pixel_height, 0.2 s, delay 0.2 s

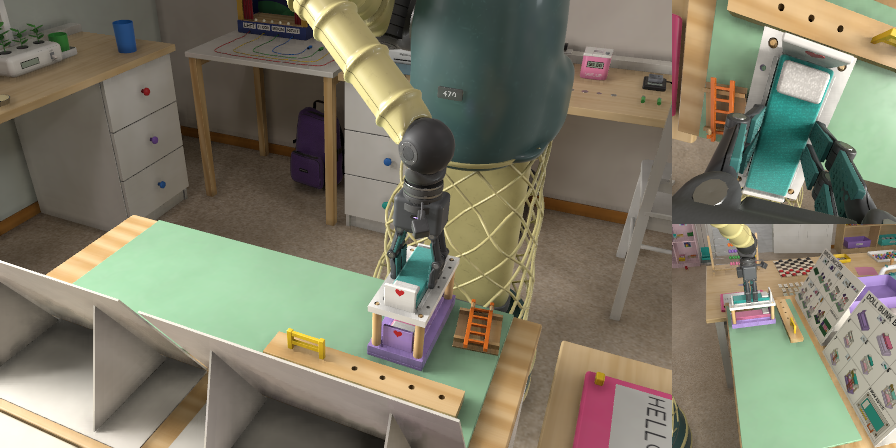R 136 631 880, 0 100 -1, -91 0 42, 53. Camera 774, 0 52 85, 100 1 0

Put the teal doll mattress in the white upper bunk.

R416268143500501500514
